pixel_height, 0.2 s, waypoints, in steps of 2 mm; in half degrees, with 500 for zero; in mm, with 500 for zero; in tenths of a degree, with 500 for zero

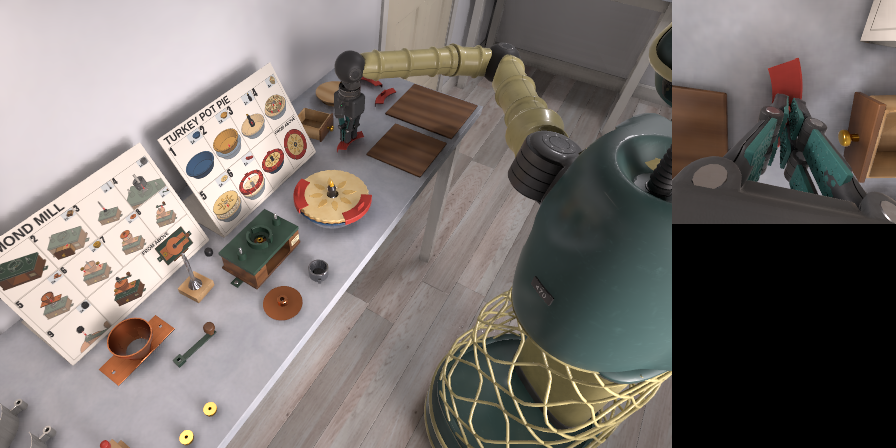R 39 915 1175, 0 100 0, -75 0 67, 4. Base. Camera 1822, 0 75 66, 100 0 0

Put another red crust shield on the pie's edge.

R348123473500499500496 B500500500
